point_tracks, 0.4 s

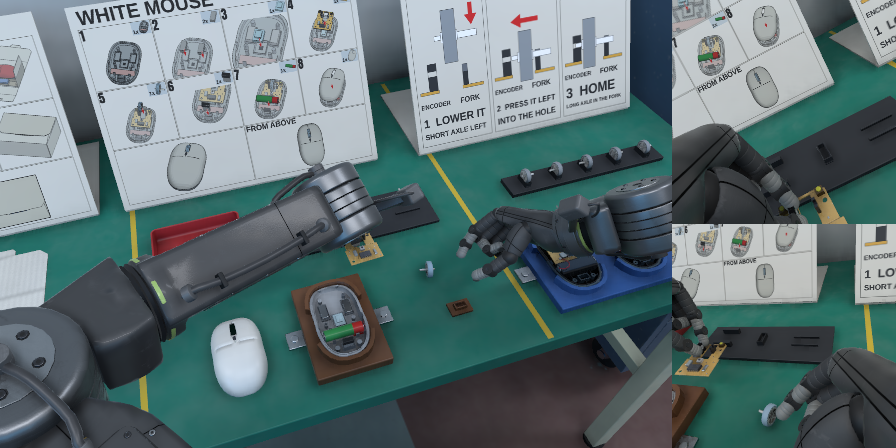R 172 48 667, -67 67 30, -24 -58 78, 18, tips 13 18 104, 13 61 105, 5 36 62, -9 34 55, -18 33 50. L 21 14 702, 27 57 78, 40 67 -63, 0, tips 13 -30 104, 14 -47 105, 6 -38 53, -8 -35 48, -18 -35 43. Camera 596, -3 -67 -74
0: (546.2, 195.4, 0.631)
1: (477.6, 270.6, 0.652)
2: (464.4, 251.4, 0.681)
3: (0.013, 0.018, 0.104)
4: (0.013, 0.061, 0.105)
5: (0.005, 0.036, 0.062)
6: (-0.009, 0.034, 0.055)
7: (-0.018, 0.033, 0.050)
10: (325.1, 176.0, 0.609)
11: (353.7, 238.8, 0.696)
12: (347.5, 228.6, 0.709)
13: (0.013, -0.030, 0.104)
14: (0.014, -0.047, 0.105)
15: (0.006, -0.038, 0.053)
16: (-0.008, -0.035, 0.048)
17: (-0.018, -0.035, 0.043)

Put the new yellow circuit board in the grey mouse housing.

0: (546.2, 195.3, 0.630)
1: (477.6, 270.5, 0.652)
2: (464.5, 251.4, 0.681)
7: (-0.017, 0.033, 0.050)
10: (305.7, 211.5, 0.571)
11: (333.8, 275.8, 0.657)
12: (328.4, 263.9, 0.670)
13: (0.013, -0.038, 0.102)
14: (0.015, -0.038, 0.102)
15: (0.006, -0.038, 0.052)
16: (-0.008, -0.035, 0.047)
17: (-0.017, -0.035, 0.043)
